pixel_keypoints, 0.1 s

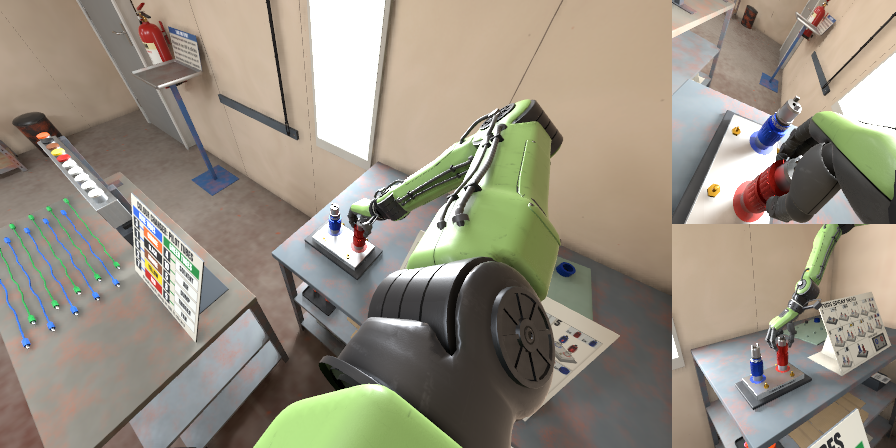R 77 14 843, 2 64 77, -55 -64 54, 38, tips 14 18 124, 24 71 125, 7 72 125, -10 43 56. Base. Head -52 50. Camera 1627, 0 -64 -77

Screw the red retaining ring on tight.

R526466499526512502520498495t504513498i499496499m500494499r500500500 B500500500
